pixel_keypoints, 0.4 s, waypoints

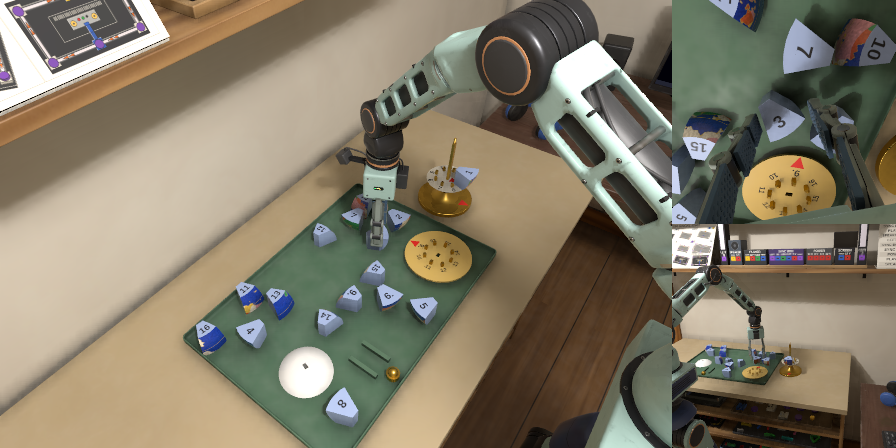R 94 6 1019, 3 70 71, 19 -71 68, 58. Base. Camera 791, -3 -70 -72

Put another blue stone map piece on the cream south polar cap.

R544442501540517510543491493 B500500500
